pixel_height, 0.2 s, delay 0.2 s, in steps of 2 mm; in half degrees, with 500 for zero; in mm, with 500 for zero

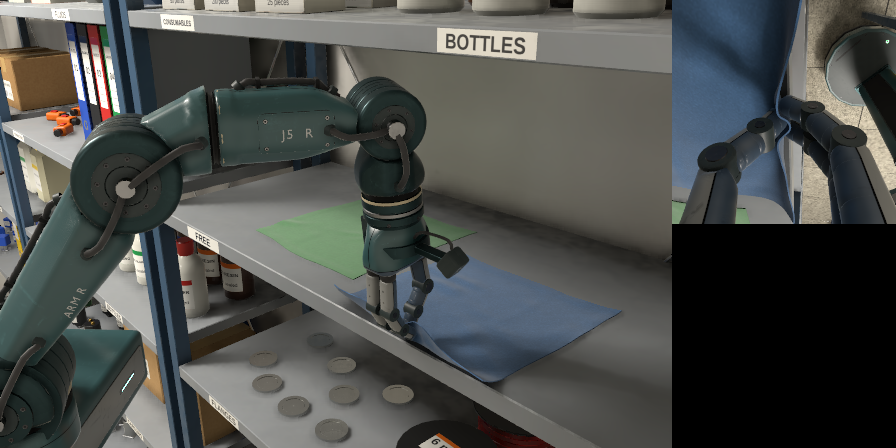R 61 351 616, 10 99 9, -76 13 -64, 0, tips 0 -5 123, 10 4 124, -10 5 125. Camera 1666, -1 36 93, 100 4 0

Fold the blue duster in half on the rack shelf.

R424307659492500508500t500513494i500490495m500489495
